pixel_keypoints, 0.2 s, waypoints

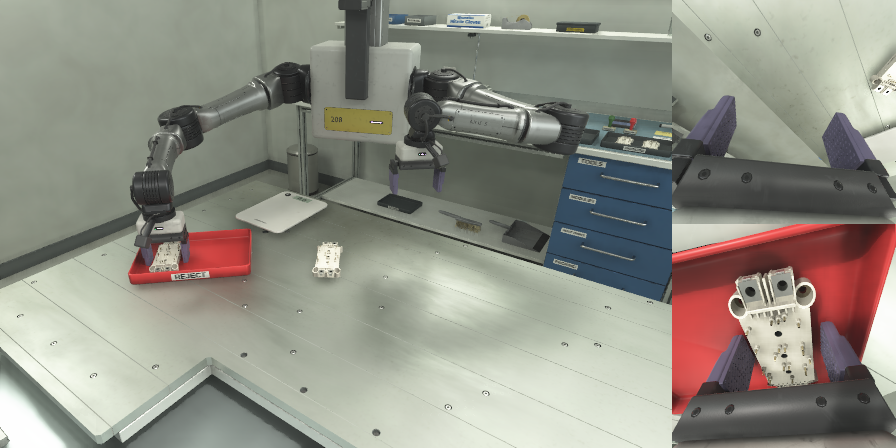R -392 75 1082, 1 89 46, -99 7 -13, 72. L 187 -90 1091, 0 89 46, -99 6 -11, 94. Base. Camera 576, 0 -89 -46

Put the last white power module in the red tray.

R325452483355522483311526483 L582367500 B500500500
